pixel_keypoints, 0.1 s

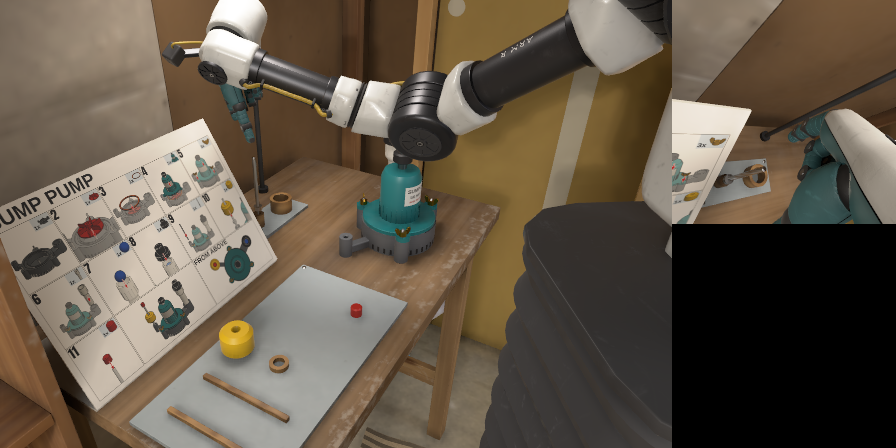R -171 -181 970, 13 82 56, -37 -48 79, 71, tips 15 -12 123, 16 105 124, 6 44 74, -10 40 66, -22 39 59. Base. Camera 1410, 0 -85 -52

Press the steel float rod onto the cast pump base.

R389254500411363502400340497t500501500i500500500m500500500r500500501l500500500
